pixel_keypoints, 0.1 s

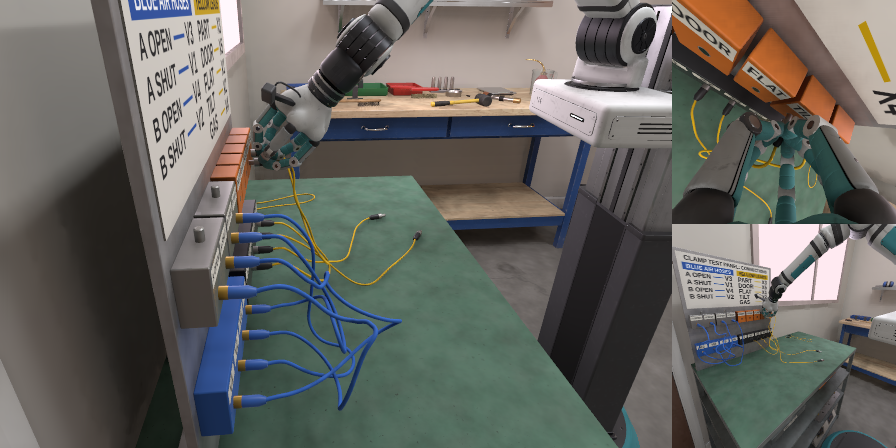R -126 -121 775, -67 61 42, 15 -45 88, 5, tips 0 -10 143, 6 -2 141, 4 7 141, -4 14 144, -10 -8 144. Base. Camera 520, 1 -90 -45

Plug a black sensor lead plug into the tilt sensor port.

R471325499425401495431393504t500518487i477508480m486479479r514472476l528516475 B500500500
